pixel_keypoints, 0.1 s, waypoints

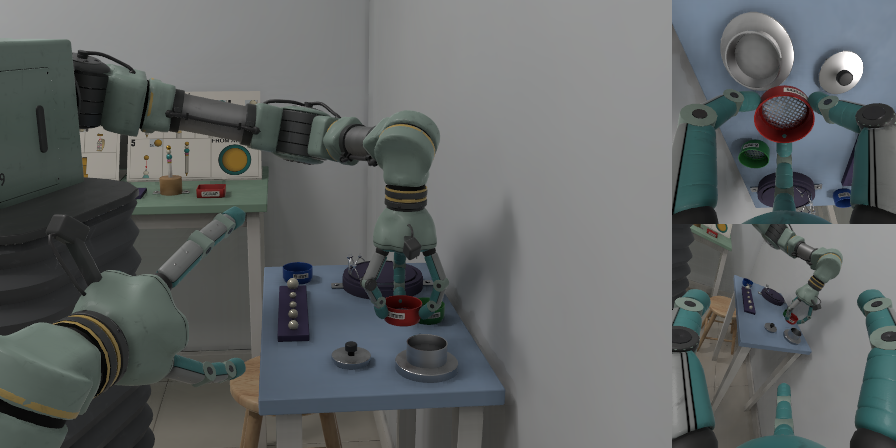R -133 62 661, 28 -19 94, 96 8 -27, 142, tips 0 -82 147, 71 41 147, -71 41 147. L 98 119 1055, 0 96 27, -86 14 -49, 53, tips 0 35 146, 30 -17 146, -30 -17 146. Base. Camera 1279, 0 -96 -27

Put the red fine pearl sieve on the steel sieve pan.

R283663500280584500438612500 L593516460576644462607630460t500492498i490505497m510505497 B501500500
